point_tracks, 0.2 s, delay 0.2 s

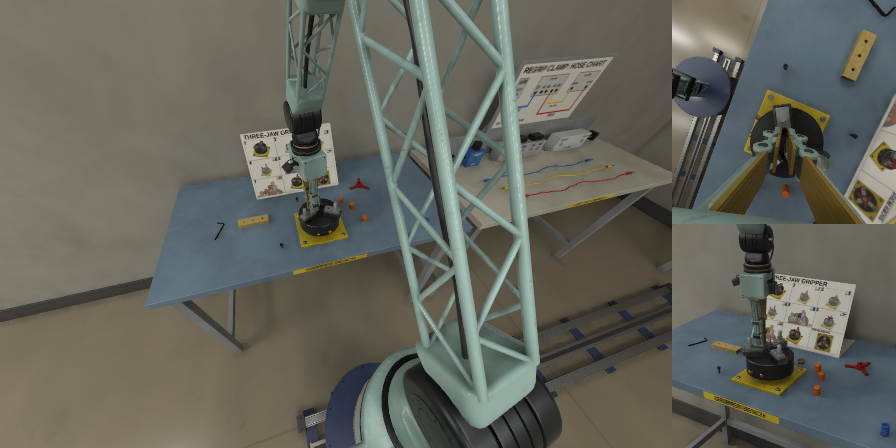R -91 -72 866, 0 67 75, -50 -64 58, 11. Camera 745, 0 -67 -74
0: (308.8, 179.3, 0.776)
1: (313.3, 206.8, 0.857)
2: (309.8, 202.1, 0.874)

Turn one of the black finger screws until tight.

0: (309.2, 180.3, 0.772)
1: (311.3, 209.7, 0.847)
2: (312.4, 201.4, 0.877)
